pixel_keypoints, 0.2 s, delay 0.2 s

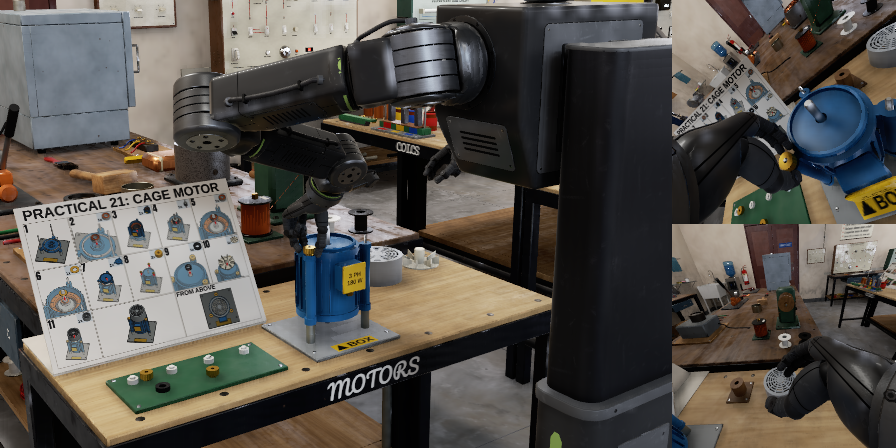R 202 -99 1791, -68 74 1, -27 -26 93, 35, tips 13 15 104, 20 63 105, 5 63 105, -8 34 56, -18 33 50. L -48 43 1561, 0 96 27, 70 19 -69, 28, tips 13 -18 104, 20 -57 105, 5 -60 105, -9 -33 55, -18 -33 50. Base. Camera 1412, -1 -96 -27

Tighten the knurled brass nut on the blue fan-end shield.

R636363500603431498591422501t500500500m500499500r500500500l500500500 L472437499483539498463530500t500501500i500498500m500500500r500500500l500500499 B500500500
